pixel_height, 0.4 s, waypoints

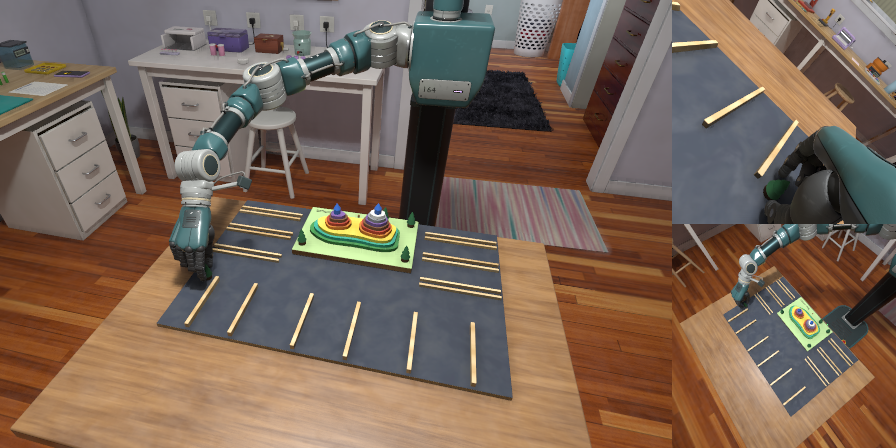R -284 631 677, 0 100 -6, -4 -6 -100, 16, tips 15 25 125, 15 68 126, 7 43 74, -10 40 66, -21 39 60. Camera 667, 0 60 80, 100 0 0

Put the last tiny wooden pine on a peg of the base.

R205268035500500500489t500507500i500492500m500500500r500500500l500500500
